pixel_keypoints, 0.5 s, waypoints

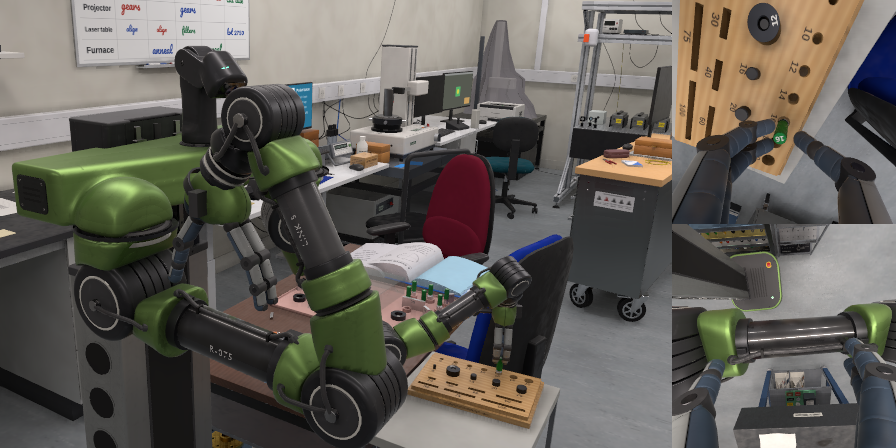R -153 78 833, -3 96 29, 88 17 -45, 126, tips 0 -75 146, 12 74 147, -12 74 147. L 410 327 1594, -3 98 21, 19 -20 96, 20, tips 0 19 145, 12 -18 146, -12 -18 146. Base. Camera 1586, 3 -96 -29

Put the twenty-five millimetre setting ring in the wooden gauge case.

R381455500340571500429606500 L640568518636629524637642512t500513500i500487500m500487500 B500500500
